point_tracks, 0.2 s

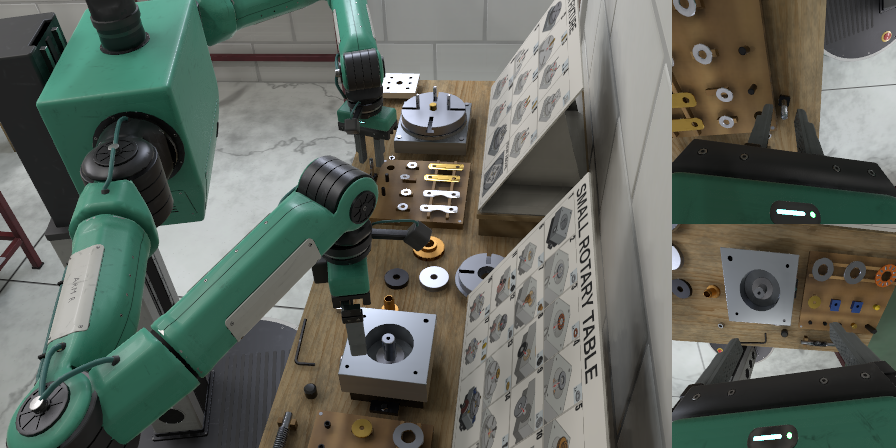R 26 118 918, 12 73 67, 4 67 -74, 110. L 73 -137 1417, 12 73 67, -88 -24 42, 28. Base. Camera 906, -12 -73 -67
0: (344.8, 247.0, 0.838)
1: (351.4, 275.3, 0.967)
2: (357.4, 349.1, 0.870)
10: (365.1, 108.5, 1.336)
11: (360.0, 155.0, 1.427)
12: (380.7, 159.5, 1.407)
base: (0.000, 0.000, 0.000)

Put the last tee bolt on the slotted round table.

0: (344.7, 247.4, 0.838)
1: (351.3, 275.8, 0.967)
2: (357.3, 349.6, 0.870)
10: (365.5, 114.9, 1.346)
11: (360.5, 160.7, 1.436)
12: (381.1, 165.3, 1.416)
